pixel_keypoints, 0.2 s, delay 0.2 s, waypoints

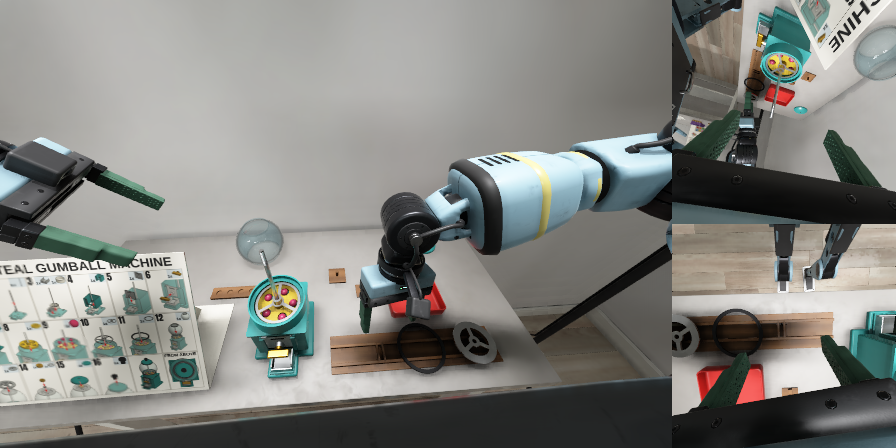R 99 178 421, -1 86 51, -96 13 -23, 85. L -264 1 300, 65 44 62, -25 -65 72, 100. Base. Camera 574, 0 -74 -67

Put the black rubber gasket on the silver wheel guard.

R574563593596641512541648549 L161422497318463494284548505 B500500500
